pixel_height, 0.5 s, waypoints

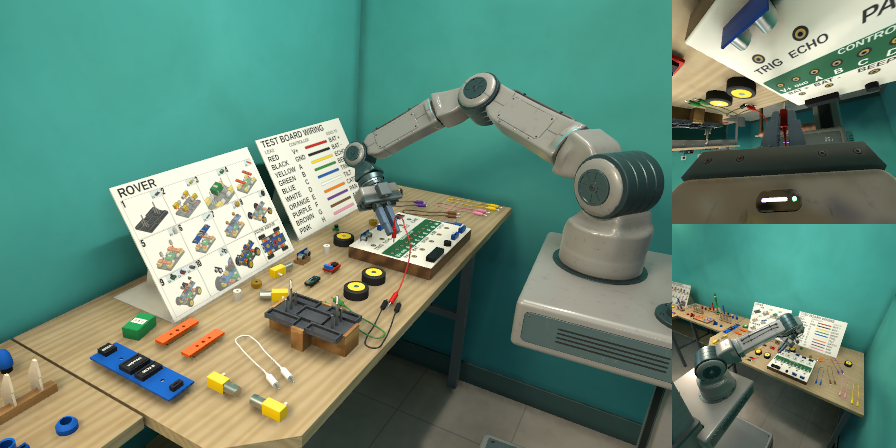R 153 513 1226, 36 66 -66, 88 0 48, 10. Base. Camera 609, 1 38 93, 100 -2 0

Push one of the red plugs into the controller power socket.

R391234083500500500490
